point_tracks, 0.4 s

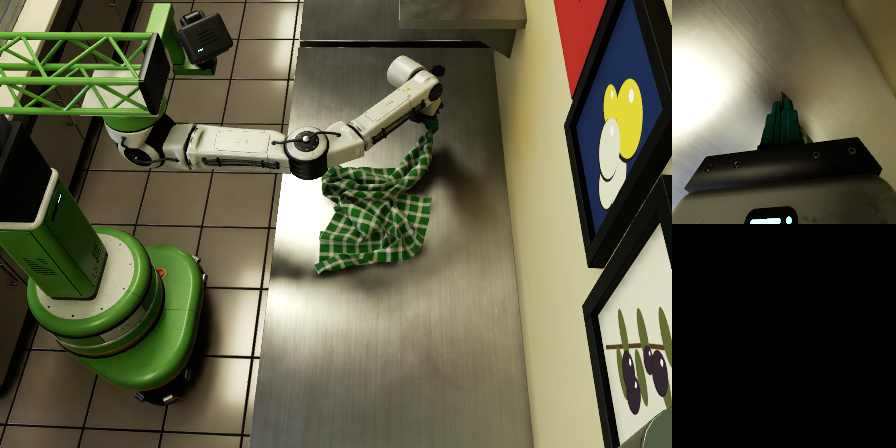R 258 -269 1796, 39 41 83, 78 33 -53, 3. Camera 2339, -5 -54 -84
0: (417.9, 98.1, 1.697)
1: (427.1, 122.0, 1.802)
2: (434.4, 124.2, 1.790)

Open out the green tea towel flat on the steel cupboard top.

0: (421.9, 97.7, 1.747)
1: (435.9, 116.1, 1.851)
2: (443.4, 118.6, 1.835)
